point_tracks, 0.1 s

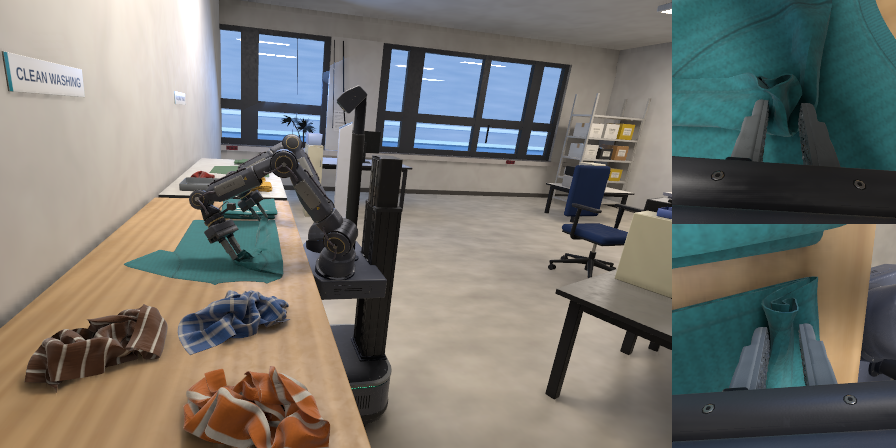R -349 -32 1776, 52 78 35, 83 -55 1, 24. L -345 105 1299, 54 84 0, -36 23 -90, 25. Base. Camera 1318, 7 -96 -28
0: (246.3, 195.9, 1.734)
1: (257.5, 218.9, 1.776)
2: (265.4, 213.7, 1.776)
10: (216.9, 224.2, 1.299)
11: (231.8, 255.3, 1.279)
12: (239.5, 251.3, 1.320)
base: (0.000, 0.000, 0.000)

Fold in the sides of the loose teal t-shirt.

0: (247.1, 195.3, 1.734)
1: (257.8, 218.7, 1.776)
2: (266.7, 212.8, 1.777)
10: (216.8, 224.2, 1.301)
11: (231.0, 255.5, 1.277)
12: (239.9, 251.0, 1.323)
